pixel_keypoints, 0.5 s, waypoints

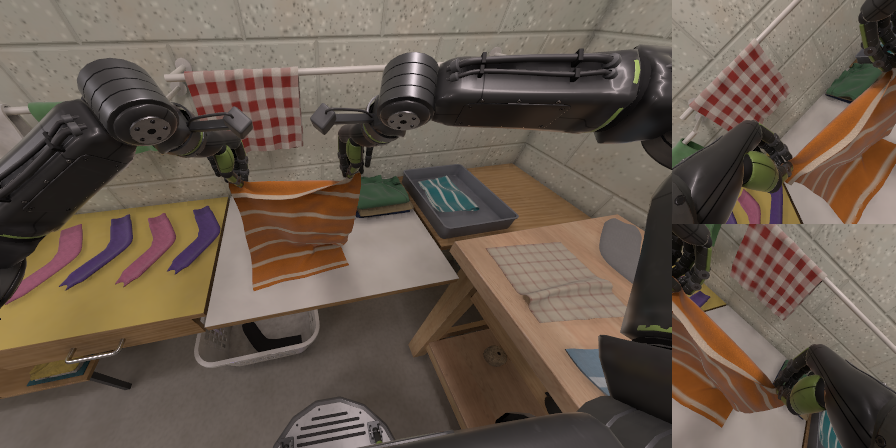R 29 -108 482, -4 63 78, -34 -74 58, 0, tips 15 46 122, 22 53 125, 4 55 125, -13 49 122, -27 52 110. L -196 -87 460, 0 62 78, -6 78 -62, 0, tips 16 -44 122, 21 -58 125, 4 -57 125, -12 -53 122, -27 -55 109. Base. Head -8 45. Camera 587, 0 -71 -71

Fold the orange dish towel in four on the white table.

R526270327518384367514375369t502510496i499490496m500495498r500500500l500500500 L355277316388398356392384368t500488495i500509497m500504498r500500500l500500500 E499500
